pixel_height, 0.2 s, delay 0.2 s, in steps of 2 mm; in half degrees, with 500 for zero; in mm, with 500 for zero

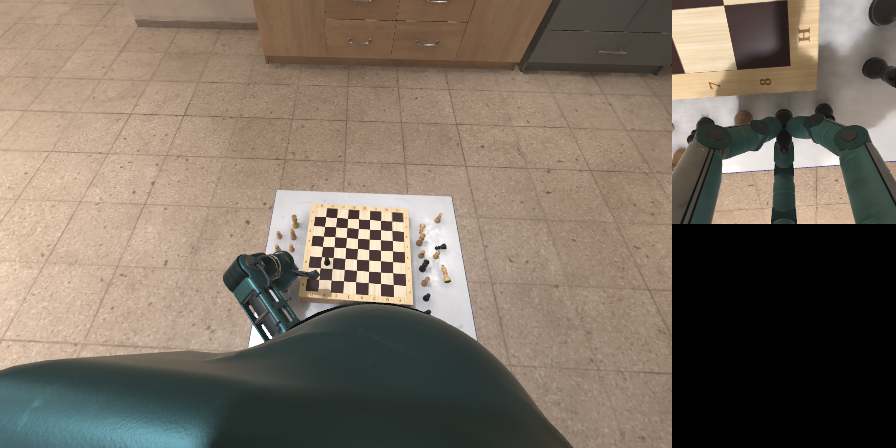R -143 825 293, 0 100 0, -62 0 -79, 9, tips 0 -12 152, 10 6 152, -12 7 151. Camera 1264, 0 86 52, 100 0 0

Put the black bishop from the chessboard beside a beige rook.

R283286219500500500500t500499500i501500501m499500501
